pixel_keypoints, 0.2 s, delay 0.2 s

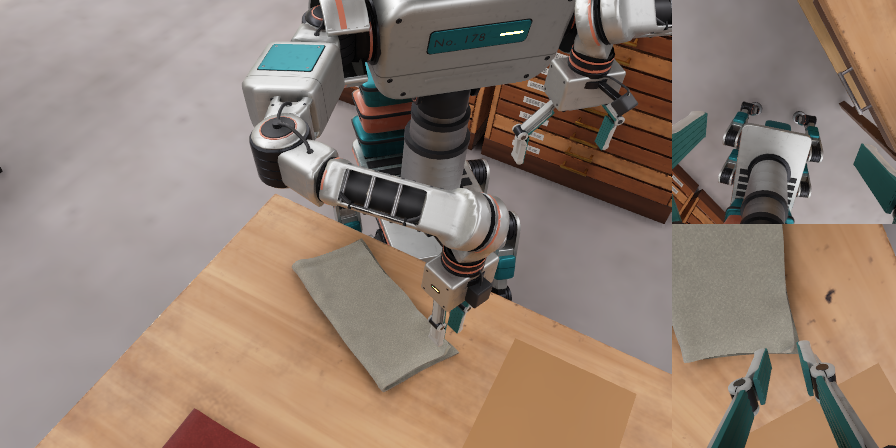R 182 171 1109, -1 67 75, 79 -45 41, 30. L 384 -122 1157, 0 67 75, -97 17 -16, 144. Camera 1009, 0 -67 -74

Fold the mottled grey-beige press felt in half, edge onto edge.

R612592493597677487609639499 L739309500676404500763382500
